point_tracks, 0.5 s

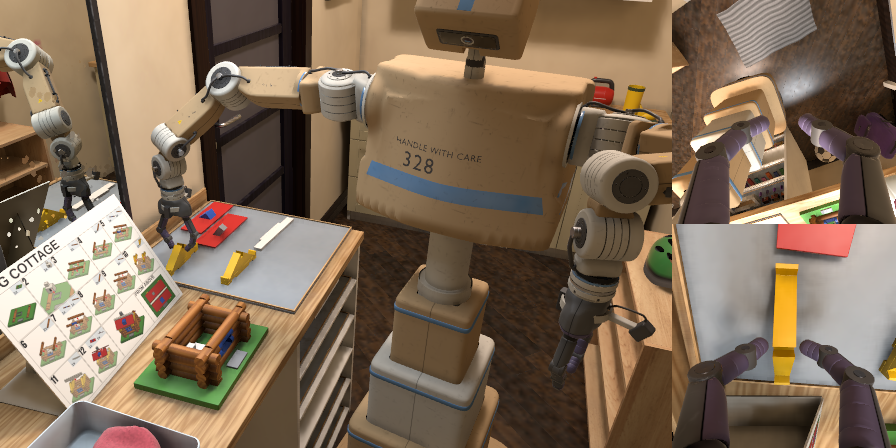R -426 57 1503, -2 88 48, 96 15 -22, 30, tips 0 -24 146, 0 23 146. L 342 220 820, -3 88 48, -68 33 -65, 29, tips 0 23 146, 0 -22 147. Base. Camera 841, 3 -88 -48
0: (173.4, 204.7, 1.445)
1: (170.2, 242.6, 1.508)
2: (186.9, 245.5, 1.497)
3: (0.000, -0.024, 0.146)
4: (0.000, 0.023, 0.146)
10: (584.3, 306.1, 0.763)
11: (557.9, 379.7, 0.804)
12: (571.3, 363.1, 0.836)
13: (0.000, 0.023, 0.146)
14: (0.000, -0.022, 0.147)
base: (0.000, 0.000, 0.000)

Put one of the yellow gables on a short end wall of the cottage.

0: (174.2, 209.5, 1.452)
1: (170.8, 247.0, 1.516)
2: (187.5, 250.0, 1.504)
10: (584.7, 306.1, 0.763)
11: (558.2, 379.7, 0.804)
12: (571.6, 363.1, 0.836)
